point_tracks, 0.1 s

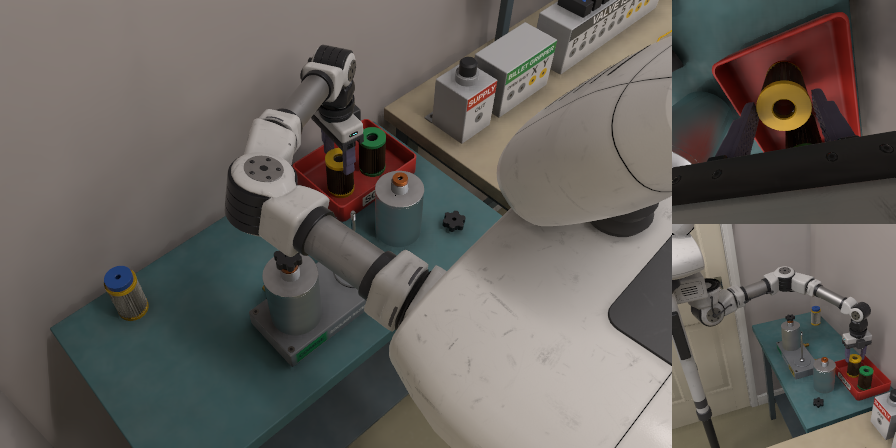R 6 -131 1384, 5 63 78, -55 -63 54, 59. Base. Camera 1091, -4 -63 -78
0: (335.1, 110.7, 1.290)
1: (349.1, 168.4, 1.362)
2: (326.9, 145.0, 1.405)
base: (0.000, 0.000, 0.000)

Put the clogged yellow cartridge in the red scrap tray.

0: (335.1, 110.7, 1.290)
1: (351.9, 171.4, 1.357)
2: (324.3, 142.3, 1.410)
